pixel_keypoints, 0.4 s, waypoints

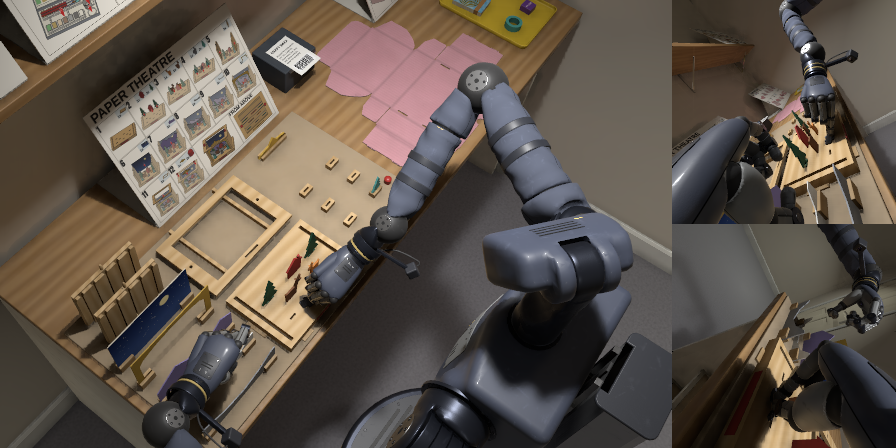R -41 149 1459, -54 37 75, -45 63 -63, 0, tips 14 42 124, 16 52 126, 7 45 64, -10 42 58, -22 41 53. L -176 233 1305, 18 3 98, -40 92 4, 18, tips 17 -24 106, 17 -70 108, 6 -43 74, -10 -40 66, -22 -39 60. Base. Camera 2194, 7 -52 -85

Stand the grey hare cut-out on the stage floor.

R510571504478602500476613499t502508497i501492497m500500500r500500500l500500500 L381703500399700500406676500t500500500i500500500m499500500r500500499l500500499 B500500500
